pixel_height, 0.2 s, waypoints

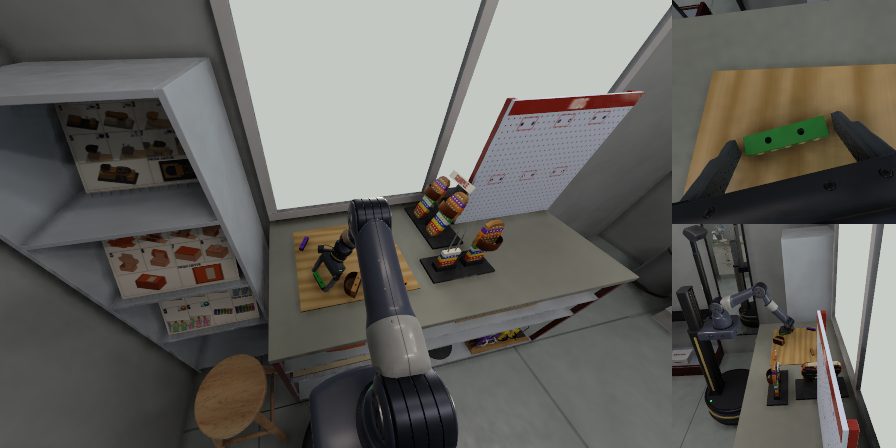R -65 816 534, -54 79 -30, -49 -1 87, 102. Base. Head -12 43. Camera 843, 0 68 73, 100 0 0

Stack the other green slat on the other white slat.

R319278028500500500472
